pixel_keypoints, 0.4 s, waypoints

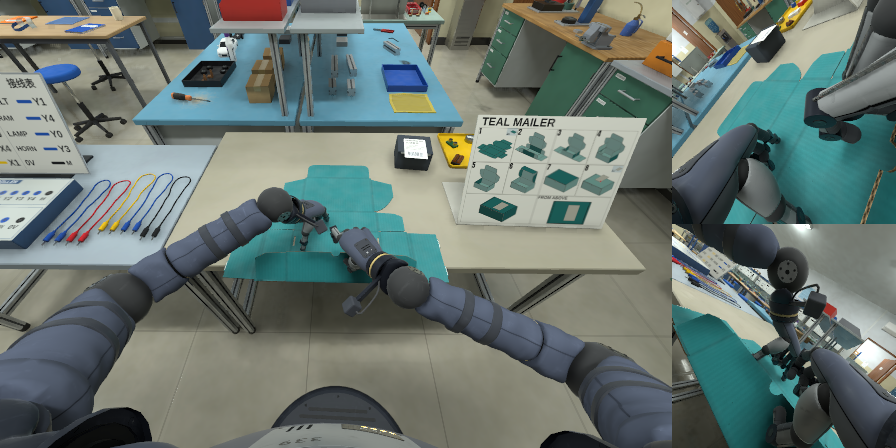R 11 68 632, -28 21 94, -47 -88 6, 25, tips 17 20 105, 16 75 107, 6 44 74, -10 40 66, -22 39 60. L -58 24 728, 0 64 77, -53 65 -54, 73, tips 15 13 123, 15 -107 123, 6 -44 75, -10 -40 66, -21 -39 59. Base. Head 2 50. Camera 587, 0 -64 -77

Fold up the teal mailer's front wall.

R520525539508549532499521532t498499500i500500500m500500501r500500500l500500500 L476474521471531521486504511t500497502i504501501m500500500r500500500l500501501 B500500500
